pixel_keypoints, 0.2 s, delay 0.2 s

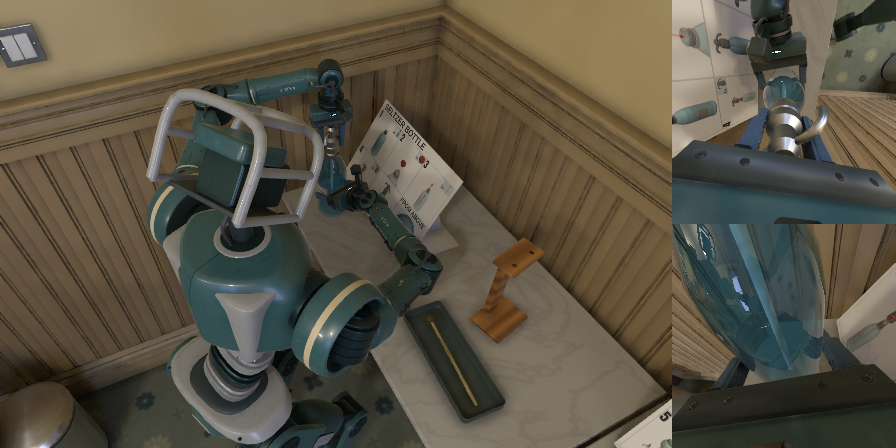R -13 -107 1501, -56 -25 79, 79 -45 42, 87. L -13 -228 1372, 1 70 72, -96 20 -18, 44. Base. Camera 1863, -1 -69 -72

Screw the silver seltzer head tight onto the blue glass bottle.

R518459500482457501506437498 L495312490476374487515364494
